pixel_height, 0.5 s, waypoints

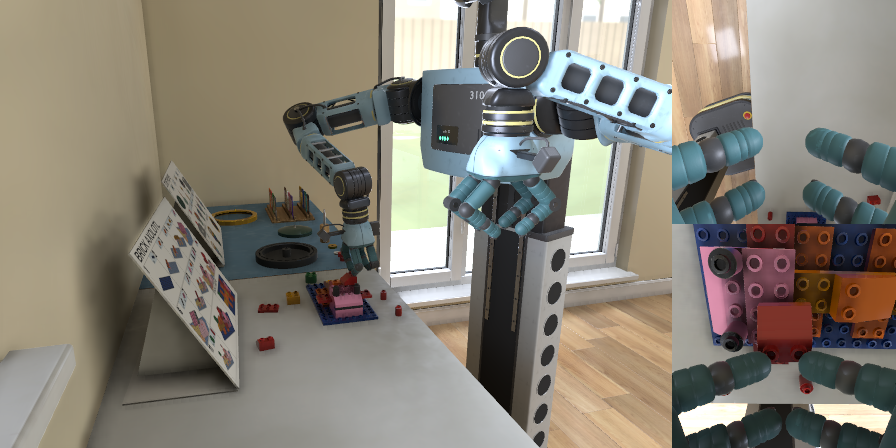R 53 430 1098, 9 100 3, -26 0 96, 14, tips 19 -14 109, 19 16 110, -19 9 106, -19 -9 106. L 208 194 616, 0 100 -1, -97 0 -25, 22, tips 19 19 109, 19 -19 109, -19 -19 109, -19 19 109. Base. Camera 511, 0 27 96, 100 1 0

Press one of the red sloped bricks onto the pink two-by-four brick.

R362276080501505496486t500505497i500493496m500500500r500500500 L498237318500500500501t500500500i500500500m500500500r500500500 B500500500
